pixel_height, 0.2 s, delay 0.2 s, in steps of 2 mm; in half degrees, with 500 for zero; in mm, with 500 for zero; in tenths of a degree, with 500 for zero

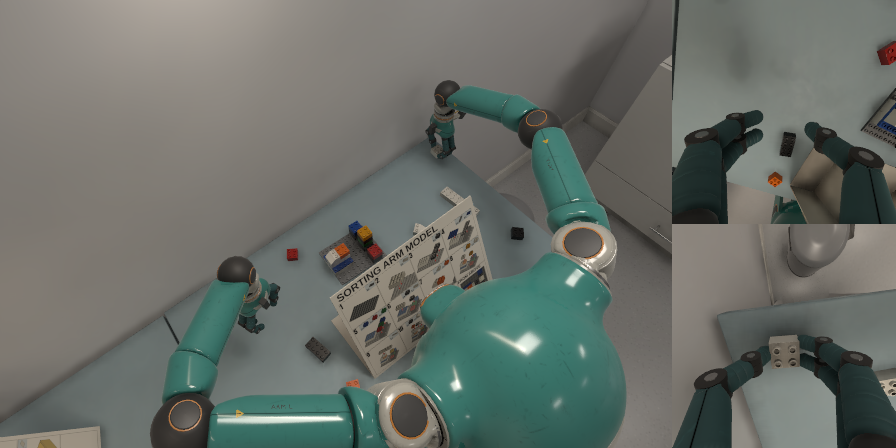R 235 1093 916, 0 100 0, 53 0 -85, 25, tips 0 -21 145, 12 22 146, -12 22 146. L -264 979 338, 0 100 0, 56 0 83, 46, tips 0 32 146, 12 -31 147, -12 -31 147. Base. Camera 1932, -8 86 51, 100 9 0

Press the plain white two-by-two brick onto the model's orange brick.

R439134454500500500485t500526488i500478492m500480492 L264312476500500500499t500500500i500501500m500500500 B500500500
